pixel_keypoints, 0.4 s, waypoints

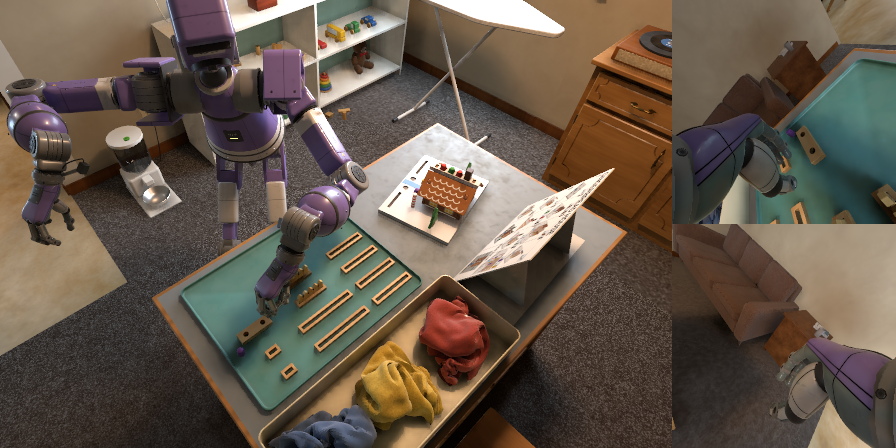R -690 23 1060, 1 65 76, -41 69 -59, 34, tips 15 22 125, 24 71 126, 6 71 125, -10 40 66. L -141 197 1025, 13 76 64, 75 -50 44, 25, tips 15 -27 125, 24 -67 125, 7 -67 126, -10 -40 66. Base. Camera 1816, -1 -65 -76

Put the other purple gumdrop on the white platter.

R201463500234503498219522502t500500500i500500500m500500500r500500499 L392621454415655466397677462t500500500i500500500m500500500r500500500 B500500500
